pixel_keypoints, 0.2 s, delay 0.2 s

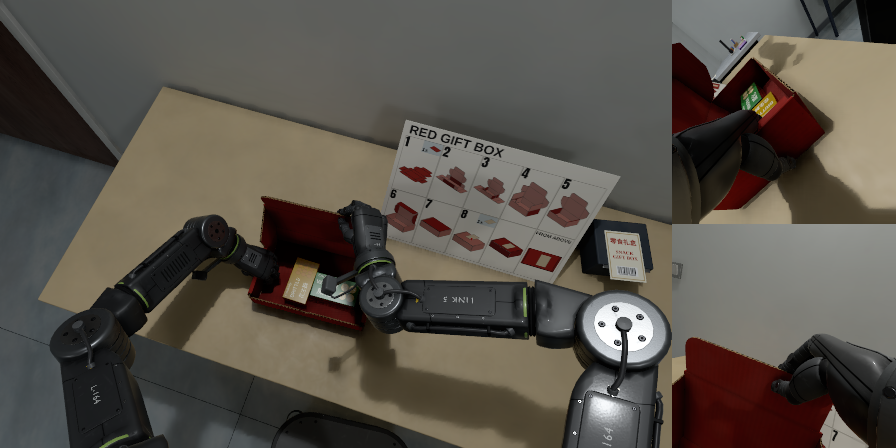R 13 -13 812, -40 -21 89, 22 -97 -13, 0, tips 13 32 104, 18 43 106, 5 41 104, -11 39 102, -23 40 92. L -170 125 1048, 0 40 92, -95 -28 12, 3, tips 12 -32 104, 16 -48 104, 3 -48 104, -11 -48 103, -23 -48 91. Base. Camera 1027, 0 -39 -92

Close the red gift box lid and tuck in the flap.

R536526502504501501507485498t503526487i498484492m499495497r501496498l500500500 L417555500422578500429581500t506471484i501519490m501507497r500502499l500500500 B500500500
